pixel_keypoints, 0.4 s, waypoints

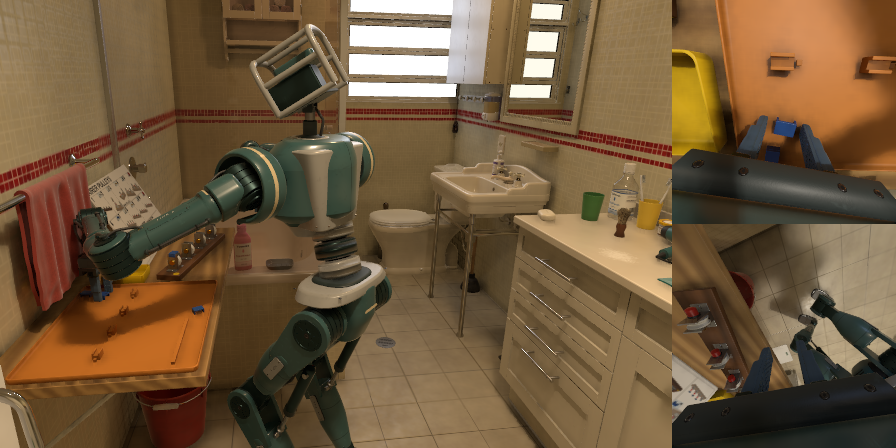R -306 -54 1657, -1 100 6, 100 1 3, 34. L -637 188 1274, -1 95 30, -5 30 -95, 45. Base. Camera 590, 2 -95 -30

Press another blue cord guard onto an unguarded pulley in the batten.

R414425500 L262539500265606511272596490 B500500500
